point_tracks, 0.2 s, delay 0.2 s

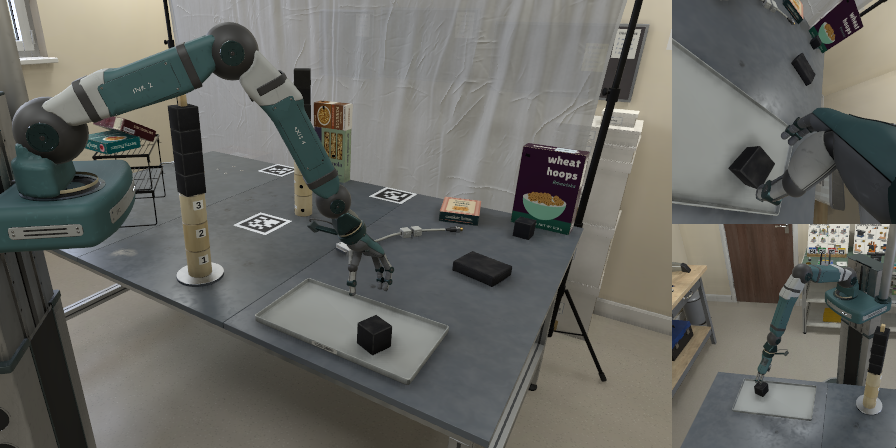R 74 147 1136, 0 99 11, 78 -7 62, 76, tips 15 1 125, 21 92 126, 4 93 125. Base. Camera 730, 1 -92 -39
0: (367.1, 235.2, 1.124)
1: (351.0, 289.1, 1.107)
2: (381.6, 283.1, 1.166)
3: (0.015, 0.001, 0.125)
4: (0.021, 0.092, 0.126)
5: (0.004, 0.093, 0.125)
base: (0.000, 0.000, 0.000)

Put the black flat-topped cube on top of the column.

0: (375.7, 249.8, 1.119)
1: (360.3, 304.4, 1.099)
2: (390.7, 297.8, 1.159)
